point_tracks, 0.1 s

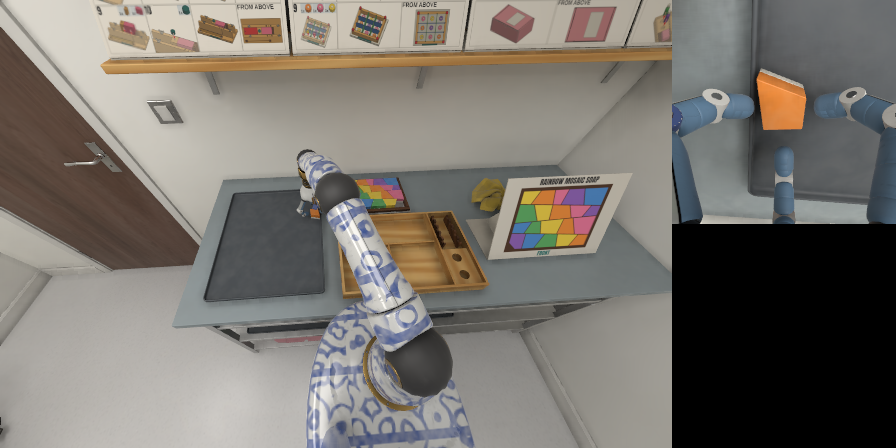R -94 -60 951, 0 61 79, -95 -24 18, 54, tips 0 -35 136, 30 18 136, -30 17 136. Base. Camera 745, 0 -61 -79
0: (310.2, 188.3, 0.856)
1: (321.0, 210.9, 0.945)
2: (304.7, 207.0, 0.958)
3: (0.000, -0.035, 0.136)
4: (0.030, 0.018, 0.136)
5: (-0.030, 0.017, 0.136)
base: (0.000, 0.000, 0.000)

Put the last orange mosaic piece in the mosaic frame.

0: (310.2, 188.2, 0.856)
1: (320.1, 210.6, 0.945)
2: (305.4, 207.1, 0.957)
3: (0.000, -0.029, 0.132)
4: (0.025, 0.015, 0.132)
5: (-0.025, 0.014, 0.133)
